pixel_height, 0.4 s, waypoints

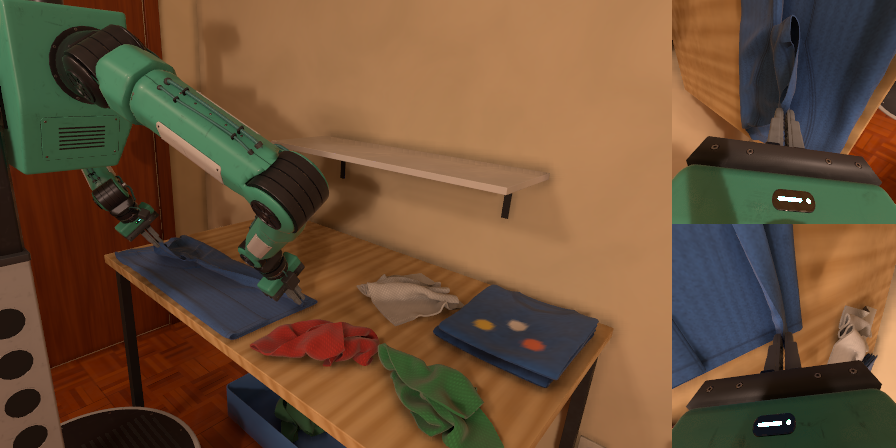R -75 547 1035, 41 81 41, 56 -58 59, 4. L -529 510 1293, 39 82 42, -57 58 -59, 4. Base. Camera 584, 1 32 95, 100 -4 0

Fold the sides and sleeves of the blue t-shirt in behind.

R296301026504500496499 L155253036503501497499 B500500500
